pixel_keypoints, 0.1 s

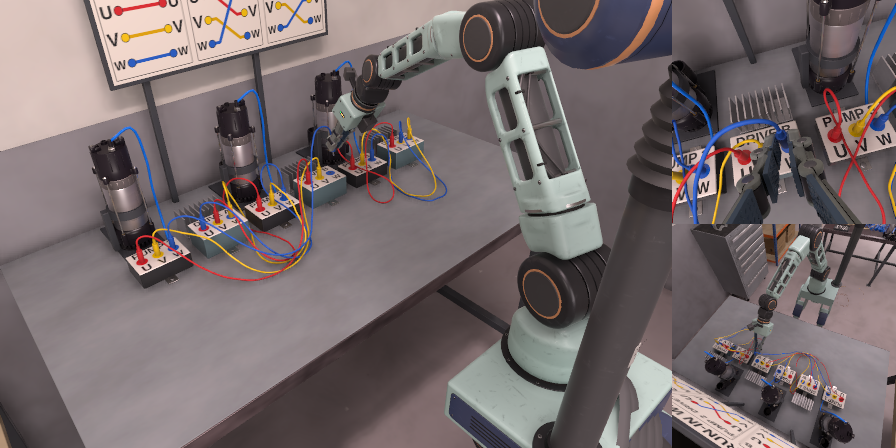R 0 -204 1288, -34 36 87, 78 -41 47, 11. Base. Camera 715, -4 -82 -56

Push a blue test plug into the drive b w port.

R515360523493394524500391520 B500500500
